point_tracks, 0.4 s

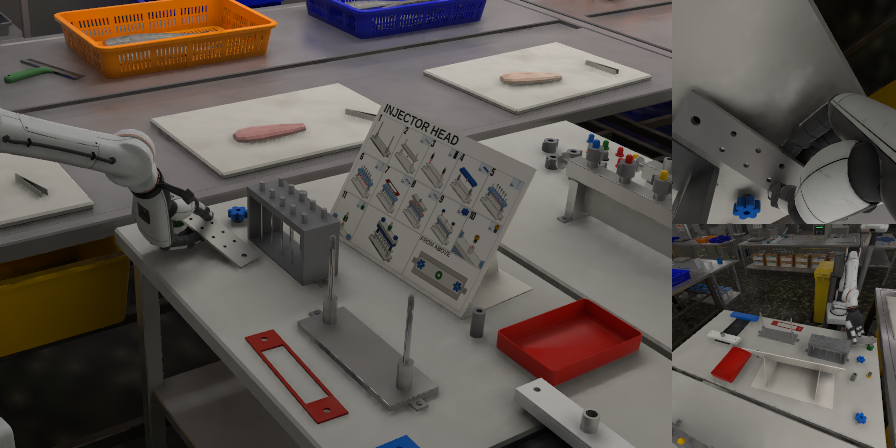R -268 -9 1972, 54 -6 84, -42 84 34, 2, tips 22 59 174, 33 83 178, 8 82 178, -15 61 80, -31 60 72. Base. Camera 1811, 4 -89 -46
0: (162.4, 222.1, 1.871)
1: (205.4, 213.8, 1.968)
2: (201.3, 223.0, 1.976)
3: (0.022, 0.059, 0.174)
4: (0.033, 0.083, 0.178)
5: (0.008, 0.082, 0.178)
6: (-0.015, 0.061, 0.080)
7: (-0.031, 0.060, 0.072)
base: (0.000, 0.000, 0.000)

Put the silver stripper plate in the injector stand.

0: (160.8, 217.9, 1.866)
1: (203.8, 210.1, 1.963)
2: (200.2, 218.5, 1.970)
3: (0.022, 0.065, 0.172)
4: (0.032, 0.076, 0.176)
5: (0.008, 0.075, 0.175)
6: (-0.015, 0.060, 0.080)
7: (-0.030, 0.059, 0.072)
